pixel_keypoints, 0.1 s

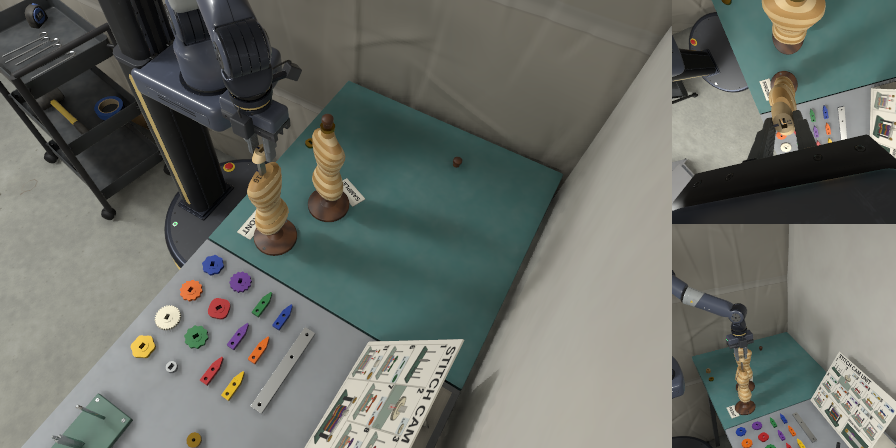R -137 -137 880, -1 53 85, 85 45 -27, 28. Base. Camera 986, 1 -53 -85

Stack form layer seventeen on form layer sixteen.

R417319503416384501435397503 B500500500
